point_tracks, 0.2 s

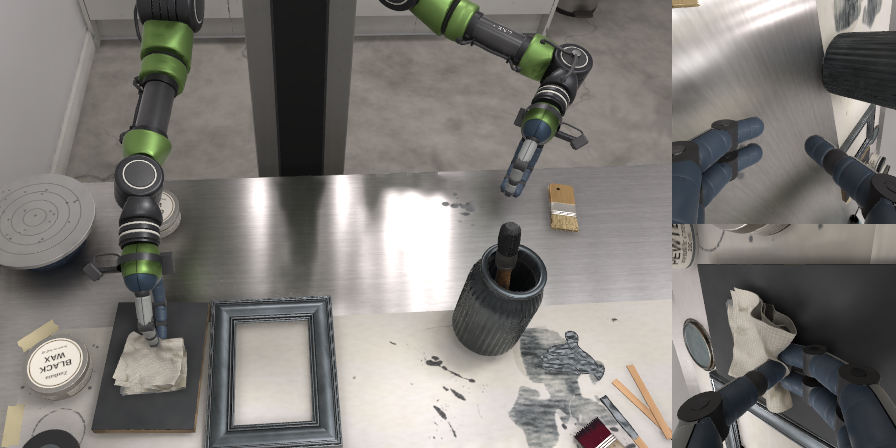R -284 173 960, 5 95 32, -14 -31 94, 0, tips 0 -7 145, 12 5 147, -12 4 147. L 313 -67 1098, -36 91 21, -32 10 -94, 32, tips 0 25 146, 12 -24 147, -12 -24 147. Camera 929, 4 -59 -81
0: (140.9, 262.6, 0.922)
1: (151.4, 337.2, 0.951)
2: (153.2, 331.1, 0.969)
3: (0.000, -0.007, 0.145)
4: (0.012, 0.005, 0.147)
5: (-0.012, 0.004, 0.147)
10: (539.9, 122.0, 1.072)
11: (510.1, 186.2, 1.073)
12: (511.5, 185.0, 1.122)
13: (0.000, 0.025, 0.146)
14: (0.012, -0.024, 0.147)
15: (-0.012, -0.024, 0.147)

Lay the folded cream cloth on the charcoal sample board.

0: (140.6, 263.3, 0.920)
1: (151.3, 338.0, 0.948)
2: (153.0, 331.9, 0.967)
3: (0.000, 0.006, 0.139)
4: (0.012, -0.004, 0.142)
5: (-0.012, -0.005, 0.142)
10: (539.9, 121.9, 1.072)
11: (510.0, 186.0, 1.073)
12: (511.4, 184.9, 1.122)
